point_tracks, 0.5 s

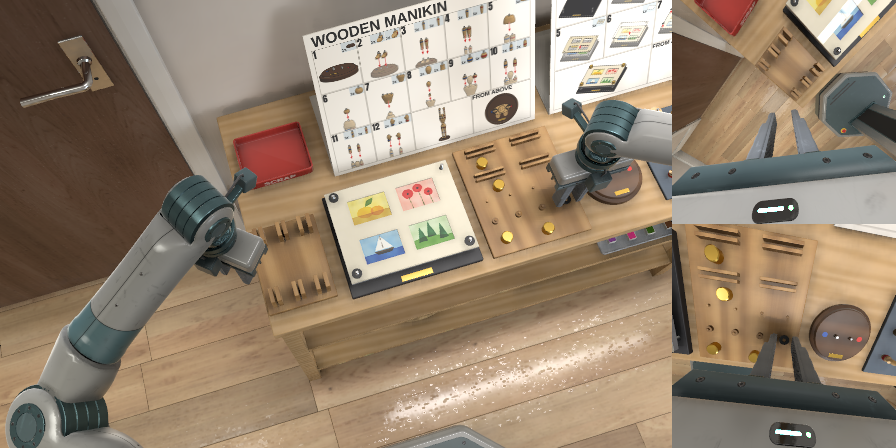R 436 -52 1278, 5 36 93, 96 -28 5, 27. L -159 75 1093, 5 35 93, 91 36 -19, 29. Base. Camera 1233, -5 -35 -94
0: (585.4, 167.5, 1.166)
1: (555.2, 198.8, 1.277)
2: (578.7, 191.7, 1.279)
10: (220.4, 245.5, 0.981)
11: (249.5, 275.3, 1.088)
12: (222.7, 263.9, 1.097)
base: (0.000, 0.000, 0.000)

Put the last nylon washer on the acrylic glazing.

0: (585.3, 169.7, 1.171)
1: (555.4, 199.8, 1.282)
2: (577.4, 193.2, 1.285)
10: (220.4, 245.7, 0.980)
11: (249.6, 275.5, 1.088)
12: (222.7, 264.1, 1.097)
